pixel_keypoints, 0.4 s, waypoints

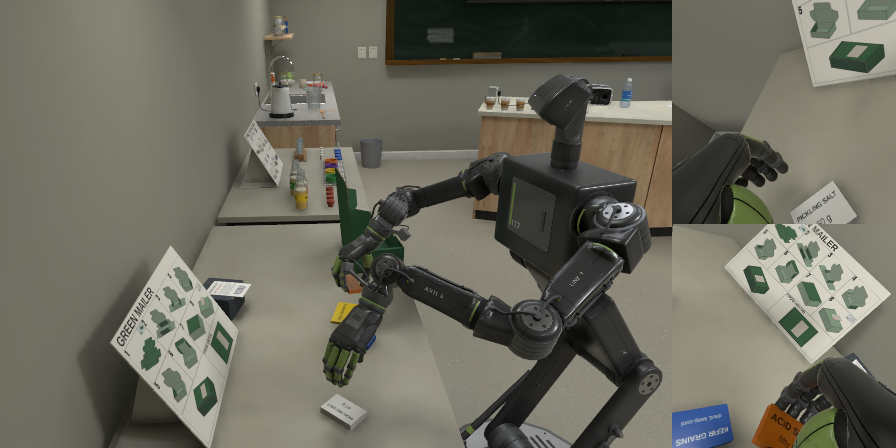R 46 162 1379, -6 94 33, -93 7 -37, 34, tips 15 21 124, 20 70 126, 4 70 125, -13 70 121, -27 66 109. L 21 299 1092, -2 91 40, 71 -27 65, 70, tips 15 -4 125, 21 -89 126, 4 -89 126, -13 -90 122, -27 -92 108. Base. Camera 1610, -1 -93 -38

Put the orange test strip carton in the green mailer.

R530501571530559567519560570t501528492i500483496m500491497r500498499l500500500 L500672522511725521486755523i500500500m500500500l500500500 B500500500
